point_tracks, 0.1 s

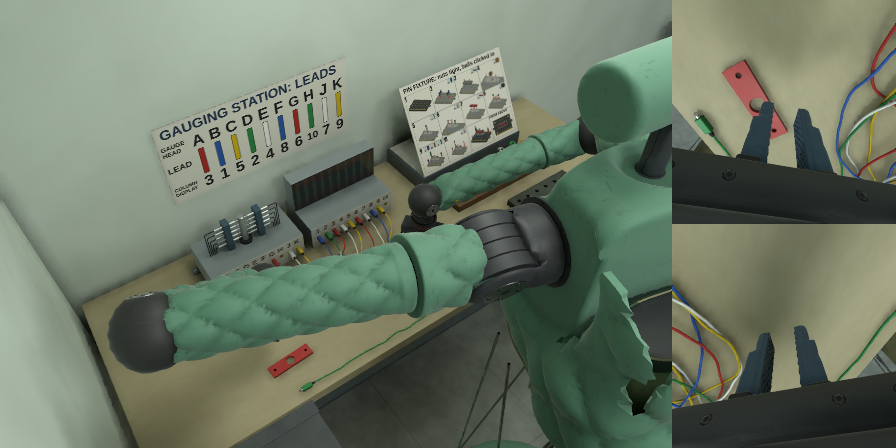R 240 84 1639, 5 69 72, 93 23 -28, 22. L -154 277 1475, 5 69 72, 7 -72 69, 22. Base. Camera 1332, -5 -69 -72
0: (422.0, 223.2, 1.553)
1: (412.4, 250.8, 1.645)
2: (426.7, 254.3, 1.633)
10: (268.7, 303.5, 1.388)
11: (276.0, 324.4, 1.489)
12: (273.8, 338.3, 1.460)
base: (0.000, 0.000, 0.000)

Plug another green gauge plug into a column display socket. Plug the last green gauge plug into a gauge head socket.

0: (445.0, 227.3, 1.538)
1: (434.9, 253.8, 1.633)
2: (448.3, 259.6, 1.616)
10: (279.3, 316.9, 1.359)
11: (284.5, 337.6, 1.459)
12: (286.1, 351.7, 1.430)
